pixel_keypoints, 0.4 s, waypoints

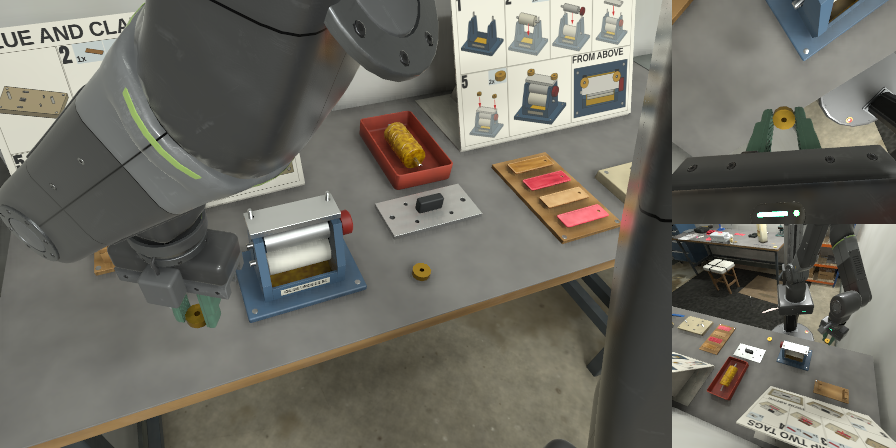R -155 98 508, -3 69 73, 98 16 -10, 25. Base. Camera 535, 2 -69 -72

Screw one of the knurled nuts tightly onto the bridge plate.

R333432423349562429369561442 B500500500
